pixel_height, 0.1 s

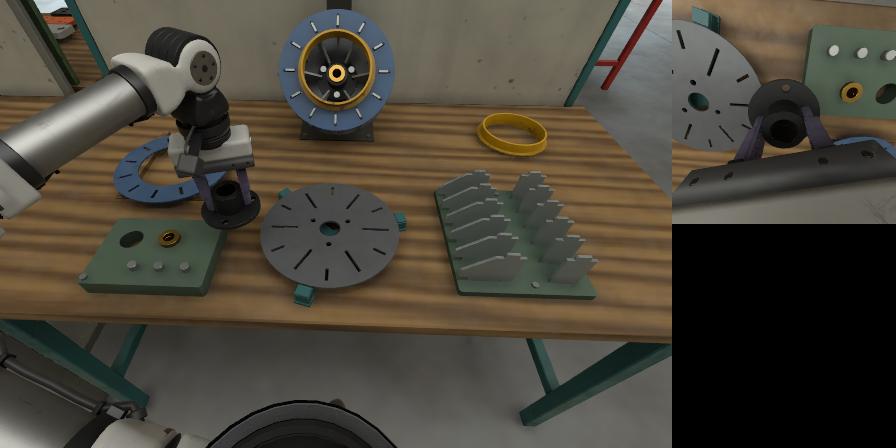R -182 384 412, 0 100 0, -97 0 -26, 49. Base. Camera 501, 0 73 68, 100 0 0

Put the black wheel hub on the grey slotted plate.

R258195120500500500490
